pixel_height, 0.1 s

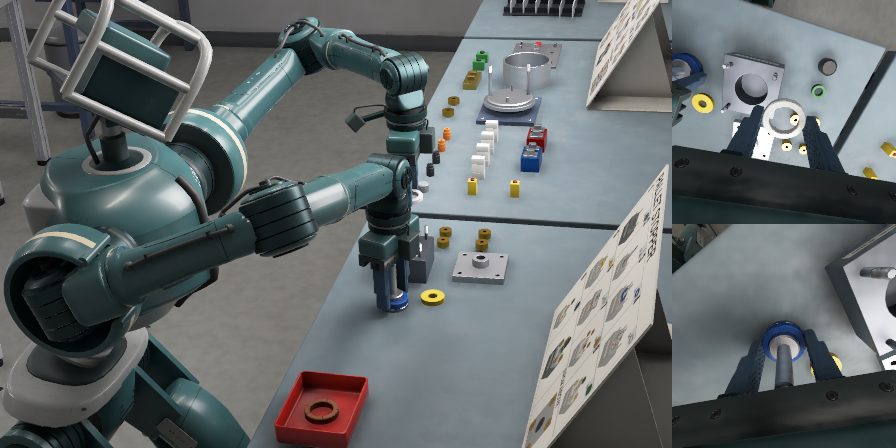R 27 921 1528, 0 100 0, 55 0 83, 45. L 66 822 1688, 0 100 0, 23 0 97, 46. Base. Camera 943, -3 46 89, 100 7 0

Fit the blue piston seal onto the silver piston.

R392294020500500500490 L408191121500500500490 B500500500
